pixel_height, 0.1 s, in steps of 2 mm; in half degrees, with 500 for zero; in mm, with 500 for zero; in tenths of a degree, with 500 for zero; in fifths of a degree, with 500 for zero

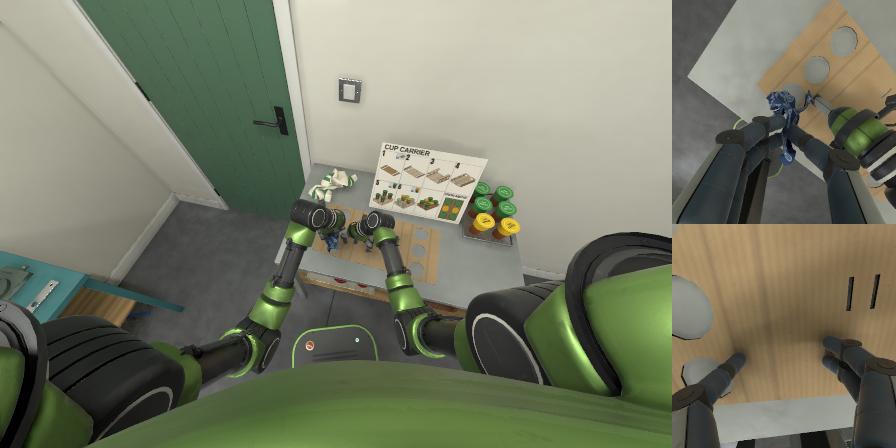R 90 886 409, 3 100 0, 96 -2 -29, 84, tips 0 -51 146, 12 50 146, -12 50 147. L -19 724 375, -5 99 13, 93 0 37, 0, tips 0 11 147, 12 -7 148, -12 -6 148. Base. Head -6 60. Camera 1684, 0 87 50, 100 0 0

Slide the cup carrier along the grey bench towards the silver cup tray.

R356245396500500500502t500497499i500500499m500497501 L330233480t500486494i500511495m500511495 B500500500 E499500
